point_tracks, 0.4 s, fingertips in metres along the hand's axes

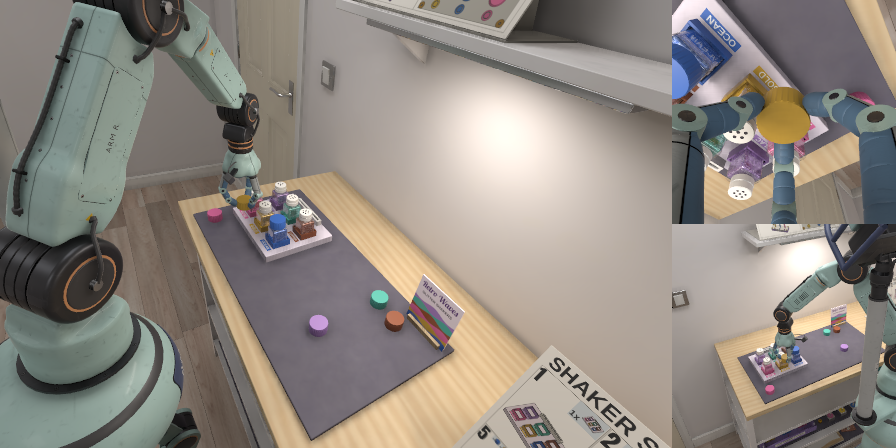R -248 -65 964, -10 79 60, -80 -43 43, 36, tips 0 -26 146, 22 12 146, -24 14 146. Base. Camera 685, 10 -79 -60
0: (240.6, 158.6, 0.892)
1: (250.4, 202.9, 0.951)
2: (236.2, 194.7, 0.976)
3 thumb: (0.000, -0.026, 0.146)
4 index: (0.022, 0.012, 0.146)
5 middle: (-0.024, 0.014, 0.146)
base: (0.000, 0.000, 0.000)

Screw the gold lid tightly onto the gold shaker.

0: (248.6, 155.8, 0.897)
1: (258.2, 196.5, 0.971)
2: (242.7, 195.3, 0.967)
3 thumb: (0.000, -0.010, 0.139)
4 index: (0.003, 0.002, 0.136)
5 middle: (-0.005, 0.002, 0.137)
